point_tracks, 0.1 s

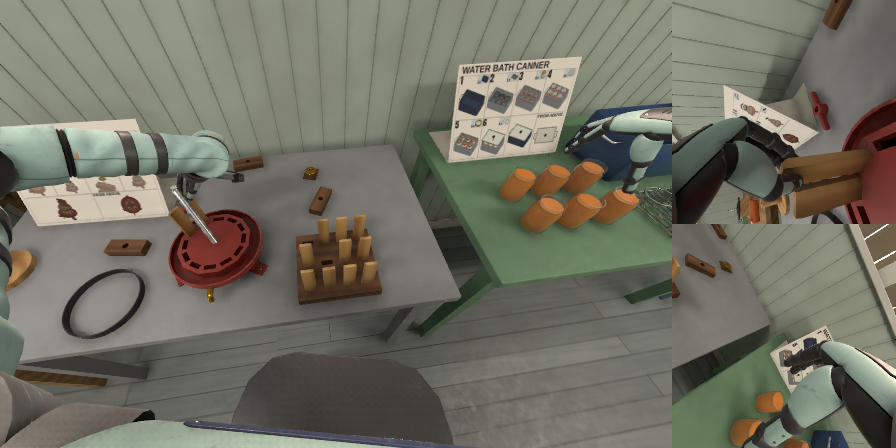R 418 -92 386, 20 53 83, -31 -77 56, 81, tips 13 -10 103, 18 89 104, 3 90 105. L -383 -68 619, -45 76 47, 62 64 -45, 7, tips 12 -28 104, 21 -47 106, 5 -48 105. Base. Camera 645, -1 -59 -81
0: (668.5, 91.8, 0.287)
1: (629.6, 186.8, 0.357)
2: (571.2, 146.5, 0.414)
3: (0.013, -0.010, 0.103)
4: (0.018, 0.089, 0.104)
5: (0.003, 0.090, 0.105)
10: (192.6, 154.0, 0.562)
11: (186.4, 199.3, 0.613)
12: (182.8, 193.0, 0.625)
13: (0.012, -0.028, 0.104)
14: (0.021, -0.047, 0.106)
15: (0.005, -0.048, 0.105)
base: (0.000, 0.000, 0.000)

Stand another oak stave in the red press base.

0: (668.4, 91.8, 0.287)
1: (629.6, 186.8, 0.357)
2: (571.2, 146.5, 0.414)
5: (0.003, 0.089, 0.105)
10: (194.3, 156.6, 0.568)
11: (187.6, 200.4, 0.620)
12: (184.9, 195.7, 0.629)
13: (0.015, -0.045, 0.098)
14: (0.018, -0.037, 0.102)
15: (0.005, -0.041, 0.102)
